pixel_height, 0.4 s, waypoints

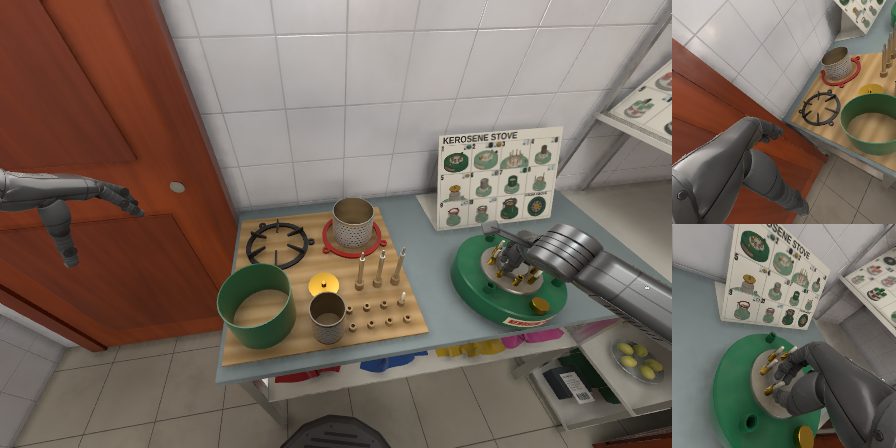R 407 502 366, 4 100 9, 56 -10 82, 11, tips 15 34 124, 24 60 126, 7 60 125, -10 40 63, -21 39 57. L -384 318 295, 0 100 1, -34 1 -94, 96, tips 15 12 123, 21 -106 124, 4 -106 125, -13 -107 122, -28 -104 102. Base. Head 5 45. Camera 631, 0 71 71, 100 0 0

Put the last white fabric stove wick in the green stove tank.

R509261139500500500505t500497500i500503500m500503500r500500503l500500502 L105232313t500500500i500500500 B500500500
